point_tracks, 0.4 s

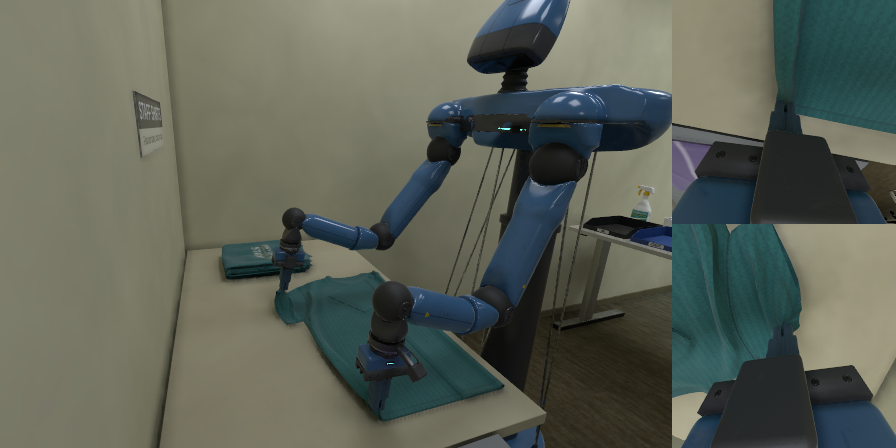R -170 200 1129, -18 96 22, -92 -8 -38, 2. L 83 359 701, -10 96 25, 94 1 35, 3. Base. Camera 571, 3 -96 -27
0: (288.3, 249.6, 1.103)
1: (286.2, 284.4, 1.133)
2: (279.6, 284.3, 1.125)
10: (383.9, 348.5, 0.671)
11: (380.8, 399.4, 0.705)
12: (370.7, 401.3, 0.697)
base: (0.000, 0.000, 0.000)

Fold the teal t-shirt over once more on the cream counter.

0: (306.8, 235.9, 1.112)
1: (299.2, 270.6, 1.136)
2: (293.5, 269.6, 1.128)
10: (395.0, 338.6, 0.674)
11: (388.6, 390.6, 0.705)
12: (377.8, 392.0, 0.696)
